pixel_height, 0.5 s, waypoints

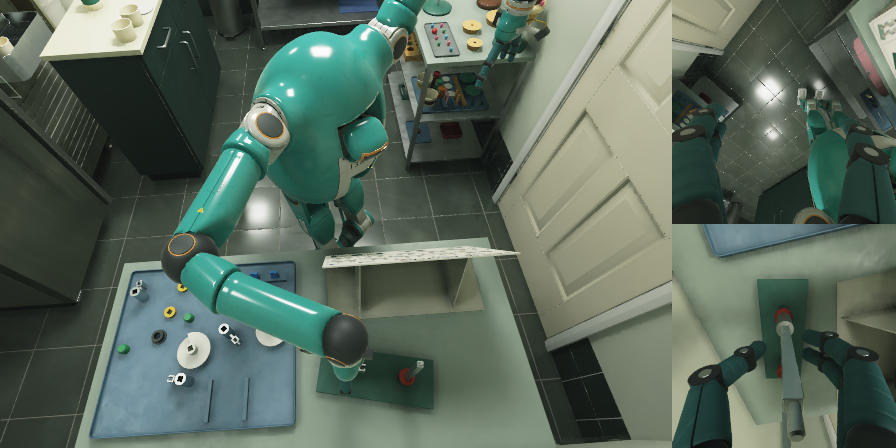R 2 764 125, 2 100 3, 8 -3 100, 39, tips 0 -29 145, 12 27 146, -12 28 146. L 392 579 808, 0 100 0, -66 0 -75, 126, tips 0 75 145, 12 -74 147, -12 -74 147. Base. Camera 939, -3 86 51, 100 3 0

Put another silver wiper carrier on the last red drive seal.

R332358190500500500501t500500500i500500500m500500500 L493067360 B500500500
